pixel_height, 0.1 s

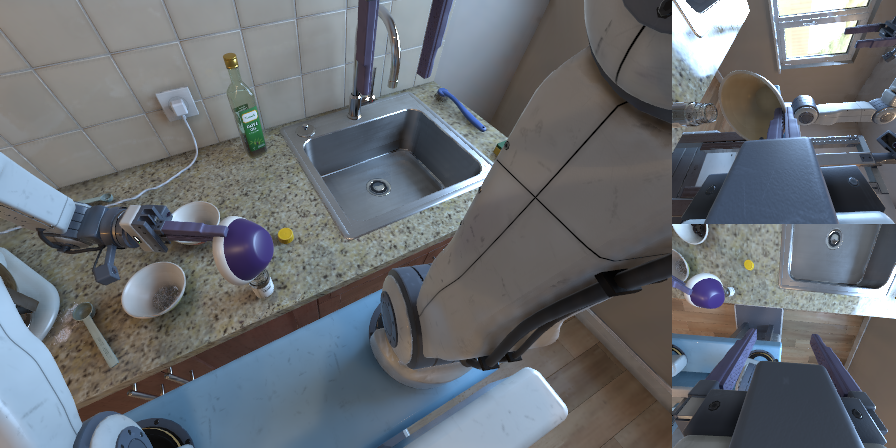R 75 190 370, 0 100 0, 90 0 44, 80. L -189 401 270, 100 3 -5, 3 -100 1, 2. Camera 627, 0 81 59, 100 0 0

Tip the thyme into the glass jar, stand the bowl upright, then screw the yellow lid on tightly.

R395073436 L217212270501501519498
